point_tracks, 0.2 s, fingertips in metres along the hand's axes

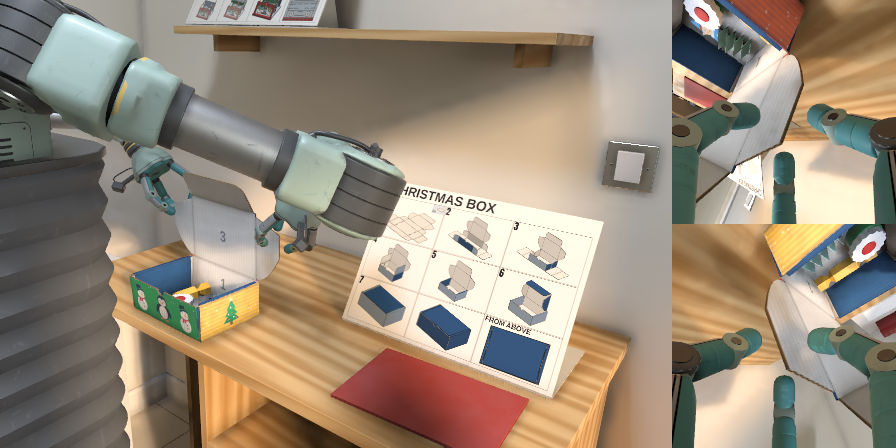R -111 27 1092, -44 54 71, -78 -63 -1, 40, tips 0 -27 147, 24 14 146, -24 14 146. L -348 -40 1270, 58 81 -6, -37 32 87, 41, tips 0 28 146, 25 -14 146, -25 -14 146. Base. Camera 540, 3 -95 -31
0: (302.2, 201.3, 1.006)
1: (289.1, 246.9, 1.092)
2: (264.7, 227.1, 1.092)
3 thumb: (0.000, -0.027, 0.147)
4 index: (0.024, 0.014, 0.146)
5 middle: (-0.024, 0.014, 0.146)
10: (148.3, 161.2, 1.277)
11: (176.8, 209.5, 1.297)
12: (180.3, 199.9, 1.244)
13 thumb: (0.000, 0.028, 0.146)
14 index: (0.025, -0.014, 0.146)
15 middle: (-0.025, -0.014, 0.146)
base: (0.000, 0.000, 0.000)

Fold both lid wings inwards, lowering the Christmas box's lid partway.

0: (299.2, 202.6, 1.003)
1: (284.2, 246.3, 1.089)
2: (264.2, 230.1, 1.089)
3 thumb: (0.000, -0.023, 0.146)
4 index: (0.020, 0.012, 0.145)
5 middle: (-0.021, 0.012, 0.145)
10: (147.1, 163.2, 1.273)
11: (176.0, 210.9, 1.288)
12: (178.9, 202.9, 1.244)
13 thumb: (0.000, 0.024, 0.146)
14 index: (0.021, -0.012, 0.145)
15 middle: (-0.021, -0.012, 0.145)
